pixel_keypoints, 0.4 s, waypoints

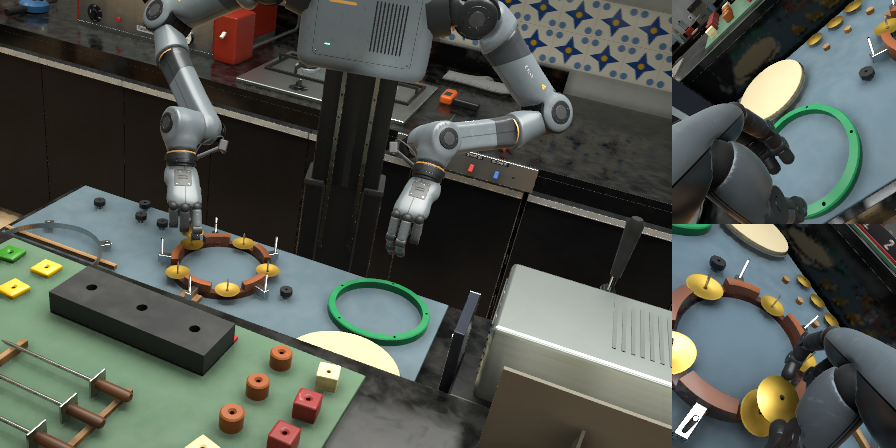R -306 17 1462, -13 86 49, 22 50 -84, 24, tips 17 18 107, 26 74 109, 6 44 67, -13 41 60. L 128 38 1413, -13 87 48, 35 -41 84, 34, tips 17 -22 123, 26 -72 124, 6 -72 125, -13 -40 67. Base. Camera 815, 14 -87 -48

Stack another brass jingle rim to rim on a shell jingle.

R355435503353504501354518505t501502499i500498499m500500500r500500500 L573447500566517502558537498t500500500i500500500m500500500r500500500 B500500500
